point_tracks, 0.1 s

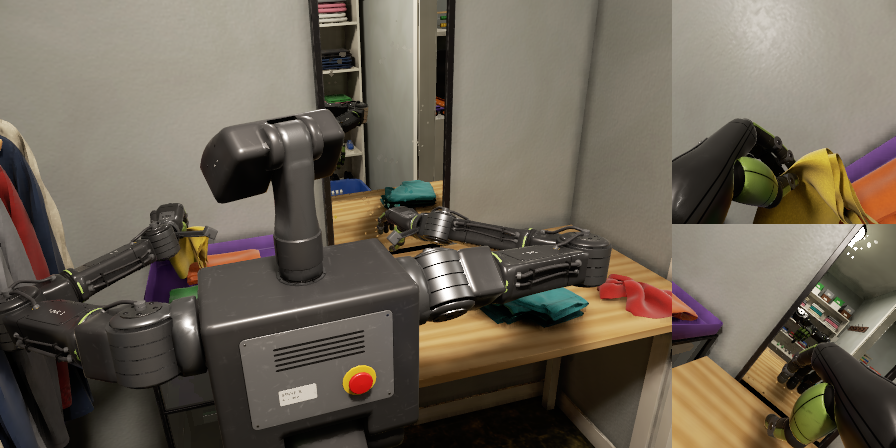R 134 38 1322, -21 56 80, -40 -80 45, 39, tips 15 20 124, 21 74 125, 4 74 125, -13 75 121, -27 76 109. L -391 15 1295, -9 38 92, 18 92 -36, 0, tips 18 -39 124, 25 -53 125, 4 -51 126, -12 -45 121, -27 -49 109. Base. Camera 1580, -6 -92 -40
0: (401.4, 210.7, 1.226)
1: (392.0, 247.0, 1.309)
2: (381.9, 228.4, 1.336)
3: (0.015, 0.020, 0.124)
4: (0.021, 0.074, 0.125)
5: (0.004, 0.074, 0.125)
6: (-0.013, 0.075, 0.121)
7: (-0.027, 0.076, 0.109)
10: (171.1, 210.0, 1.185)
11: (180.9, 232.7, 1.292)
12: (180.3, 225.5, 1.299)
13: (0.018, -0.039, 0.124)
14: (0.025, -0.053, 0.125)
15: (0.004, -0.051, 0.126)
16: (-0.012, -0.045, 0.121)
17: (-0.027, -0.049, 0.109)
base: (0.000, 0.000, 0.000)

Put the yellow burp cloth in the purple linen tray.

0: (401.3, 210.7, 1.226)
1: (392.0, 247.0, 1.309)
2: (381.8, 228.4, 1.336)
3: (0.015, 0.019, 0.124)
4: (0.021, 0.073, 0.125)
10: (171.0, 210.0, 1.185)
11: (180.8, 232.8, 1.292)
12: (180.2, 225.4, 1.299)
13: (0.020, -0.072, 0.107)
14: (0.019, -0.037, 0.117)
15: (0.005, -0.039, 0.120)
16: (-0.012, -0.044, 0.120)
base: (0.003, 0.003, 0.001)
